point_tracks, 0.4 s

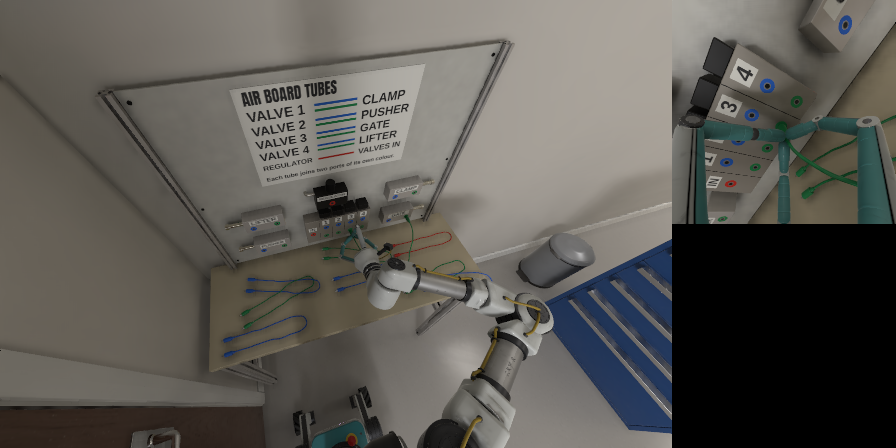R 55 26 904, -27 -55 79, 10 80 59, 3, tips 0 -5 165, 8 5 166, -9 5 166. Base. Head -16 53. Camera 863, 0 -60 -80
0: (361.2, 250.8, 0.809)
1: (349.6, 227.6, 0.897)
2: (350.0, 232.6, 0.911)
3: (0.000, -0.005, 0.165)
4: (0.008, 0.005, 0.166)
5: (-0.009, 0.005, 0.166)
base: (0.000, 0.000, 0.000)
head: (-0.287, 0.930)

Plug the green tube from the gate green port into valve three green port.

0: (360.0, 248.0, 0.815)
1: (348.6, 225.0, 0.903)
2: (349.0, 230.4, 0.918)
3: (0.000, 0.006, 0.159)
4: (-0.010, -0.006, 0.156)
5: (0.009, -0.006, 0.156)
head: (-0.288, 0.931)
